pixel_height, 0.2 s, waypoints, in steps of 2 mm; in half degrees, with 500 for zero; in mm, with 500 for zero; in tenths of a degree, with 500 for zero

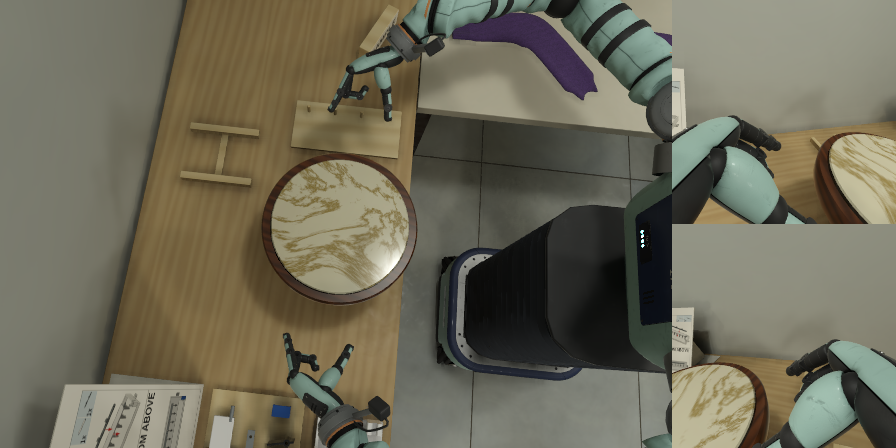R 53 760 396, -14 62 -77, -98 0 17, 60, tips 13 -10 103, 13 88 104, 6 37 62. L -16 787 10, 15 57 81, 98 0 -18, 60, tips 13 10 103, 13 -89 104, 5 -36 63. Base. Camera 1841, 2 97 25, 100 -2 0

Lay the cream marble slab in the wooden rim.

done
